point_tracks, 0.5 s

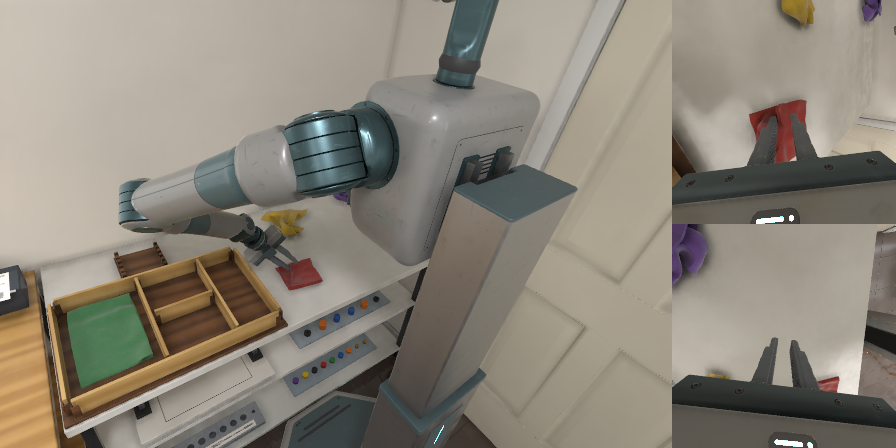R 62 -82 1449, -9 94 33, 31 34 -89, 22. L -158 134 1262, 48 48 74, 71 -70 -1, 24. Base. Camera 855, 12 -82 -56
0: (353.9, 172.1, 1.410)
1: (348.8, 200.6, 1.468)
2: (352.6, 203.7, 1.430)
10: (267.8, 247.1, 1.173)
11: (293.7, 257.6, 1.262)
12: (284.5, 266.5, 1.262)
base: (0.000, 0.000, 0.000)

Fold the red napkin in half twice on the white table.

10: (267.1, 247.6, 1.173)
11: (292.6, 258.4, 1.261)
12: (284.6, 266.3, 1.262)
